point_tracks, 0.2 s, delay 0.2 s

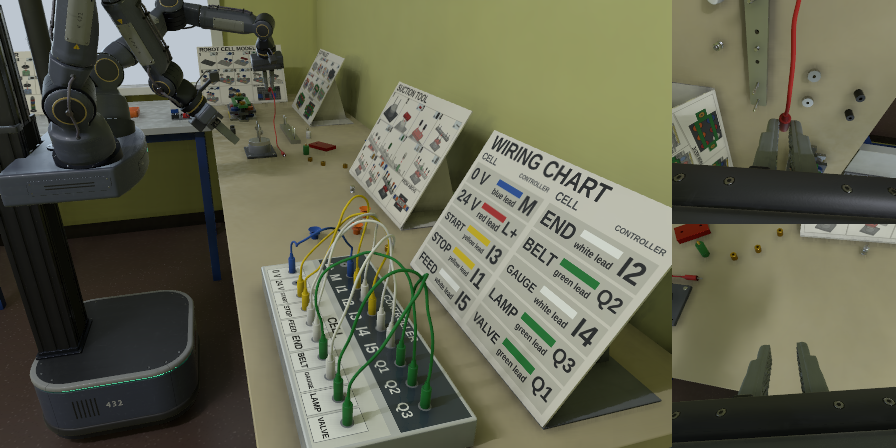R -282 -235 1324, 59 53 61, 48 37 -79, 26. L -249 -515 1817, -2 71 71, -96 18 -21, 10. Base. Camera 1267, 0 -91 -42
0: (197.3, 106.5, 1.251)
1: (228.3, 134.7, 1.342)
2: (233.7, 138.5, 1.306)
10: (265.6, 54.0, 1.732)
11: (264.1, 85.1, 1.814)
12: (272.2, 84.1, 1.821)
base: (0.000, 0.000, 0.000)

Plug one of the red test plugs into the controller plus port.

0: (197.4, 106.5, 1.251)
1: (228.4, 134.6, 1.342)
2: (233.7, 138.4, 1.306)
10: (264.8, 37.0, 1.682)
11: (266.9, 72.3, 1.746)
12: (272.4, 71.5, 1.750)
